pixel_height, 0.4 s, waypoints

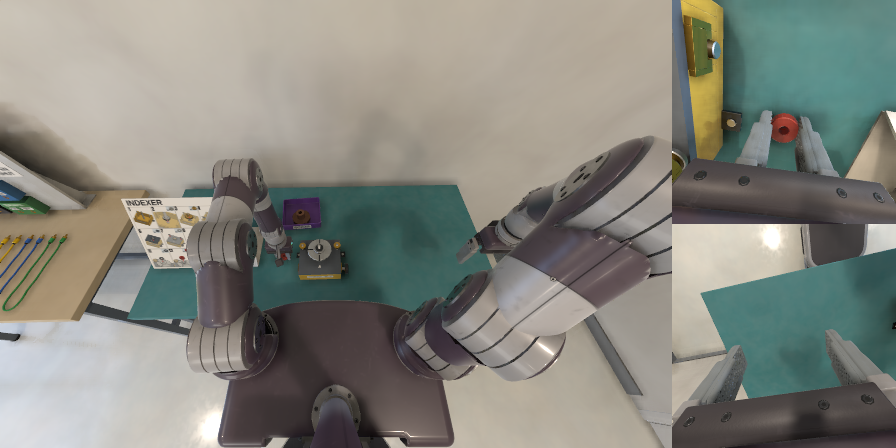R 391 560 255, 0 100 0, -100 0 0, 94. L -214 850 393, 0 100 0, -100 0 -3, 30. Base. Head 0 57. Camera 865, 0 84 54, 100 0 0

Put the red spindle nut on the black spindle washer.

R479256305499500500500 L283255017500500500470 B500499500 E500499
